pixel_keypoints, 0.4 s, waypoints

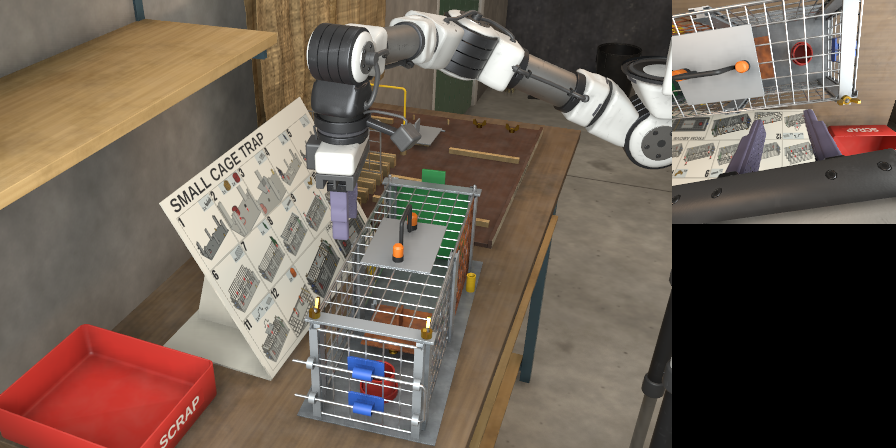R 12 -6 962, 3 86 52, -21 51 -83, 46. Base. Camera 732, -2 -86 -51

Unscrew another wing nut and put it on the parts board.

R478436435489543440472586438 B500500500
